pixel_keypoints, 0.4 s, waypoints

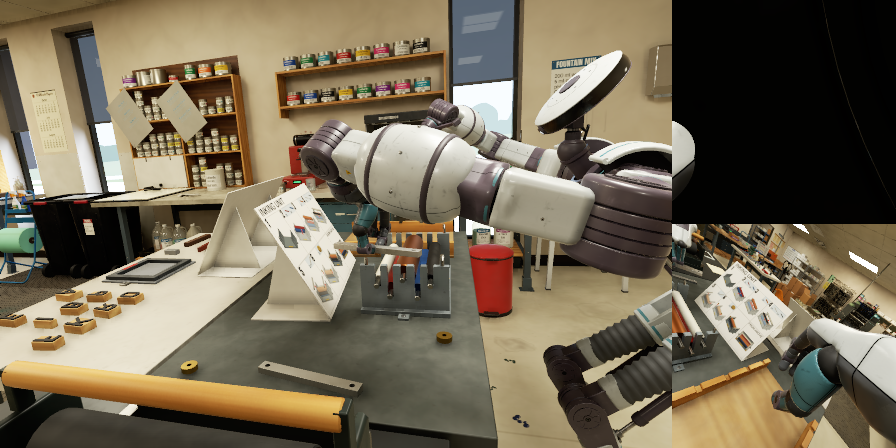R 240 -184 1373, -16 98 15, -94 -11 -32, 36, tips 21 30 153, 30 86 154, 6 86 154. L 81 59 840, 8 97 22, -48 23 -85, 7, tips 24 -38 133, 27 -75 135, 9 -56 79. Base. Camera 401, -8 -97 -22

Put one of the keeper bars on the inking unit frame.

R574368500576421501560418499t500500500 L556440653556512656559510647t502488495i502511494m500500500 B500500500
